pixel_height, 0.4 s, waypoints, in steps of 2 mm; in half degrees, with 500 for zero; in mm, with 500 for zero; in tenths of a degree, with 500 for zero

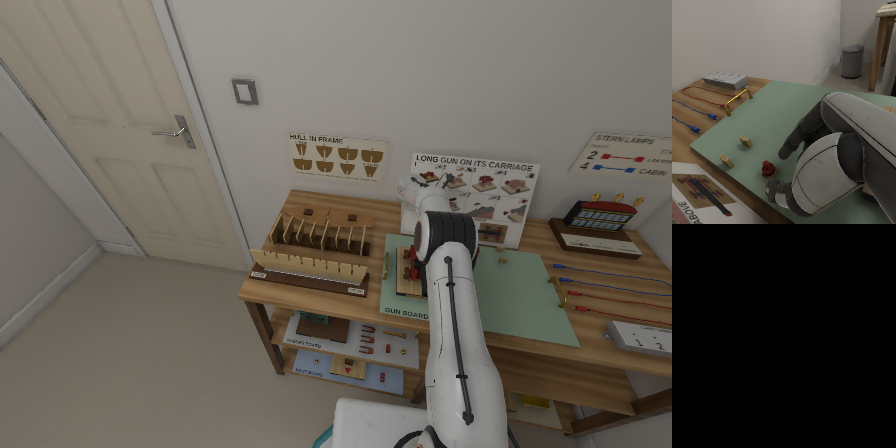R 461 707 624, 71 70 9, 12 1 -99, 18, tips 21 39 176, 22 94 178, 9 61 105, -14 57 94, -30 56 85. Base. Camera 1538, 0 70 72, 100 0 0

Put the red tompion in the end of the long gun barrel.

R474249405500499501501t500500500i500500500m500500500r500500499l500500499 B500500500
